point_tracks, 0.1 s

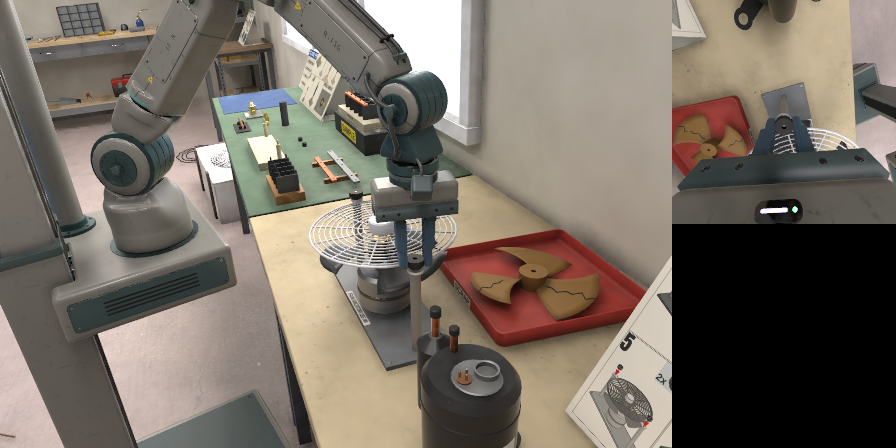R 114 48 752, 9 89 44, -99 11 -3, 24. Camera 560, -8 -89 -44
0: (412.3, 179.0, 0.699)
1: (429.3, 254.9, 0.753)
2: (398.8, 258.4, 0.751)

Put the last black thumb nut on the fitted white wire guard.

0: (411.6, 180.2, 0.701)
1: (425.0, 259.5, 0.747)
2: (402.0, 255.9, 0.761)
